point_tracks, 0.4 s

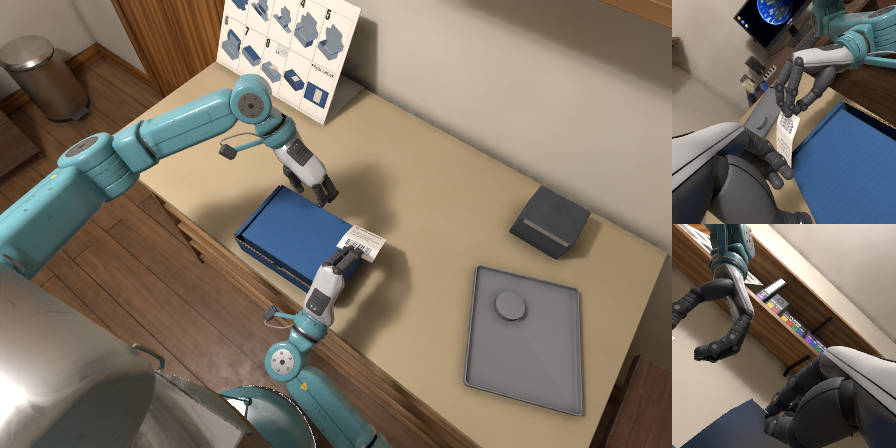R 30 57 757, 55 -53 64, 18 -67 -72, 0, tips 16 40 124, 23 50 125, 4 51 125. L -51 -60 801, 5 44 90, -82 -49 28, 37, tips 15 -21 124, 21 -73 125, 4 -73 125. Base. Camera 833, 1 -49 -87
0: (313.8, 294.1, 0.680)
1: (349.9, 256.4, 0.764)
2: (352.1, 249.9, 0.750)
3: (0.016, 0.040, 0.124)
4: (0.023, 0.050, 0.125)
5: (0.004, 0.051, 0.125)
10: (302.0, 158.4, 0.693)
11: (298.2, 186.6, 0.809)
12: (321.0, 199.8, 0.792)
13: (0.015, -0.021, 0.124)
14: (0.021, -0.073, 0.125)
15: (0.004, -0.073, 0.125)
base: (0.000, 0.000, 0.000)

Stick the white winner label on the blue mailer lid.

0: (258.9, 281.7, 0.696)
1: (299.6, 243.3, 0.777)
2: (300.5, 236.9, 0.762)
3: (0.016, 0.055, 0.117)
4: (0.021, 0.040, 0.121)
5: (0.004, 0.046, 0.122)
10: (301.9, 158.6, 0.693)
11: (298.2, 186.7, 0.809)
12: (321.1, 200.0, 0.793)
